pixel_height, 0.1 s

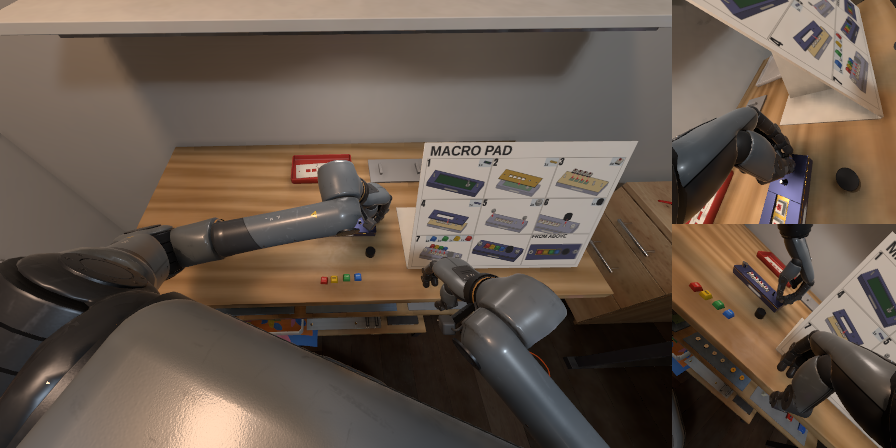R 213 543 188, 1 100 -5, -16 6 99, 31, tips 17 23 123, 26 71 125, 6 71 125, -13 40 67. L 95 551 386, 0 100 0, -77 0 -64, 4, tips 17 -36 123, 24 -57 124, 6 -56 125, -14 -43 57. Head 22 56. Camera 596, 0 83 56, 100 0 0

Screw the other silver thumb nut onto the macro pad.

R434292053500500500499t500501500i500500500m500500500r500499499 L372218045500500500496t500493498i500505498m500504498r500500499
